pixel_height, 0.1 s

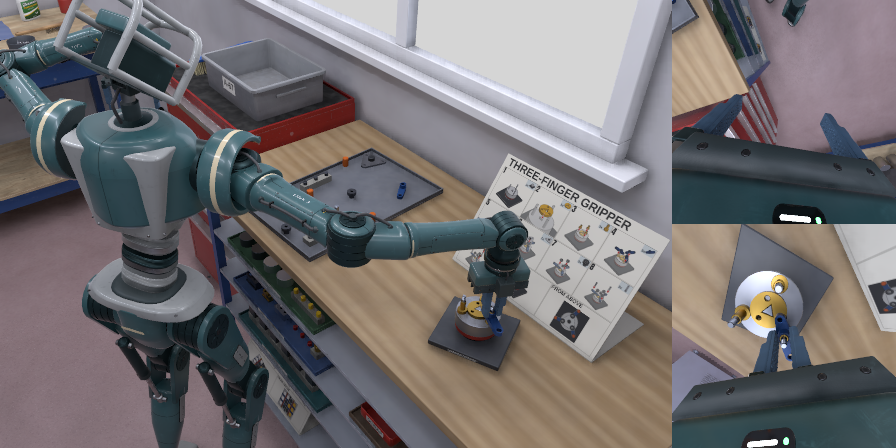R 319 917 923, 0 100 0, 99 0 15, 17. L -552 736 1522, 0 100 0, -100 0 -7, 110. Base. Camera 1023, -1 60 80, 100 1 0

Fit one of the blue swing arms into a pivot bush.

R491309105500500500510 L134106287 B500500500
